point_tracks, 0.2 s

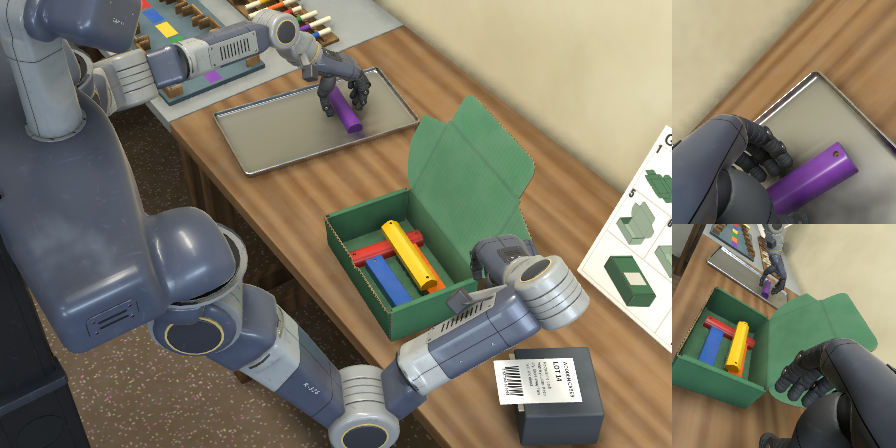R 212 92 1423, -2 51 86, -20 -85 50, 39, tips 15 20 124, 21 74 125, 4 74 126, -13 75 122, -27 77 110. L 16 -230 1988, 7 70 72, -94 29 -20, 42, tips 15 -18 124, 21 -75 125, 4 -75 125, -12 -76 122, -28 -78 109. Base. Camera 1259, -3 -71 -70
0: (499.8, 247.0, 1.320)
1: (492.3, 307.7, 1.408)
2: (480.7, 270.3, 1.438)
3: (0.015, 0.020, 0.124)
4: (0.021, 0.074, 0.125)
5: (0.004, 0.074, 0.126)
6: (-0.013, 0.075, 0.122)
7: (-0.027, 0.077, 0.110)
10: (339.2, 55.6, 1.902)
11: (328.2, 109.8, 1.982)
12: (357.9, 101.3, 1.994)
13: (0.015, -0.018, 0.124)
14: (0.021, -0.075, 0.125)
15: (0.004, -0.075, 0.125)
16: (-0.012, -0.076, 0.122)
17: (-0.028, -0.078, 0.109)
base: (0.000, 0.000, 0.000)

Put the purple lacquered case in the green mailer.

0: (500.0, 246.6, 1.320)
1: (492.5, 307.3, 1.409)
2: (480.9, 270.1, 1.438)
3: (0.015, 0.019, 0.124)
4: (0.021, 0.073, 0.125)
5: (0.004, 0.075, 0.126)
10: (338.9, 57.7, 1.905)
11: (330.0, 111.1, 1.986)
12: (355.5, 103.8, 1.997)
13: (0.016, -0.023, 0.124)
14: (0.021, -0.071, 0.125)
15: (0.004, -0.071, 0.125)
16: (-0.012, -0.071, 0.122)
17: (-0.028, -0.073, 0.109)
